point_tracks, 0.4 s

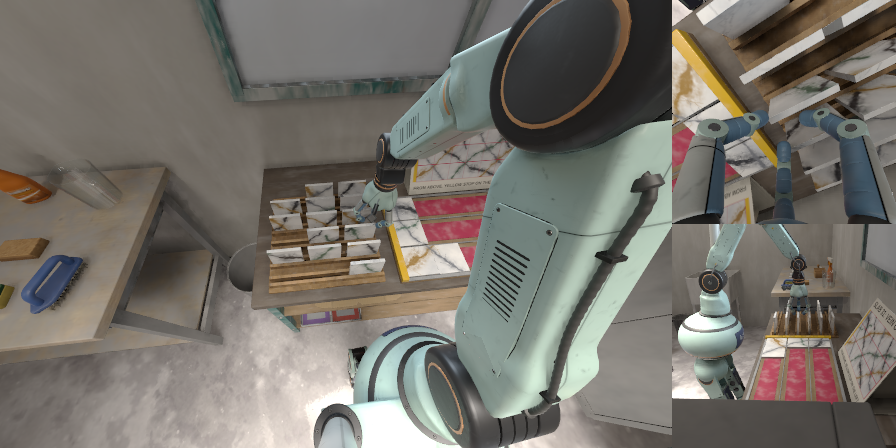R 110 -19 689, -8 54 83, -62 -68 39, 41, tips 0 -29 146, 25 14 146, -24 14 146. Base. Head -6 57. Camera 710, 0 -54 -84
0: (380.7, 190.8, 0.588)
1: (377.8, 223.5, 0.677)
2: (364.3, 210.3, 0.700)
3: (0.000, -0.029, 0.146)
4: (0.025, 0.014, 0.146)
5: (-0.024, 0.014, 0.146)
base: (0.000, 0.000, 0.000)
head: (-0.099, 1.001)

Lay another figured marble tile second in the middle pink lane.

0: (335.0, 178.4, 0.594)
1: (336.8, 213.5, 0.680)
2: (331.5, 198.2, 0.711)
4: (0.025, 0.015, 0.146)
5: (-0.025, 0.014, 0.146)
head: (-0.096, 1.001)
